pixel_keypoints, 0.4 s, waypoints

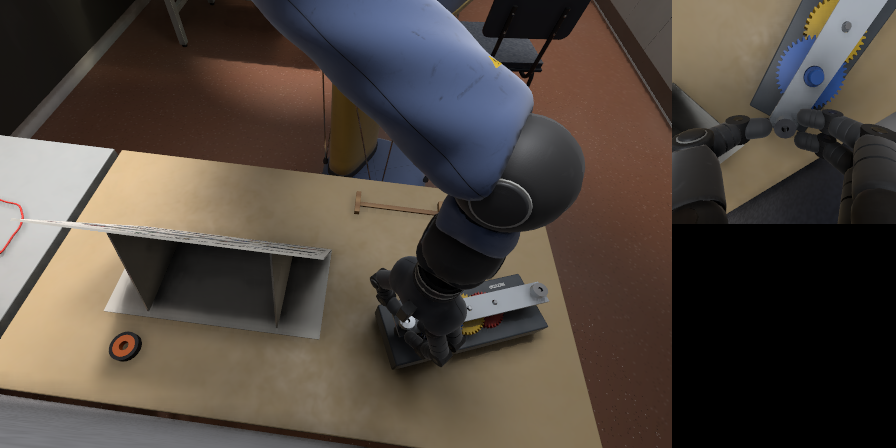R 115 162 550, -4 54 84, 64 66 -39, 27, tips 0 -26 159, 15 24 160, -15 24 160. Base. Camera 1472, 4 -53 -85

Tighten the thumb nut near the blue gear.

R588606495552642480583646513t500500500i500500500
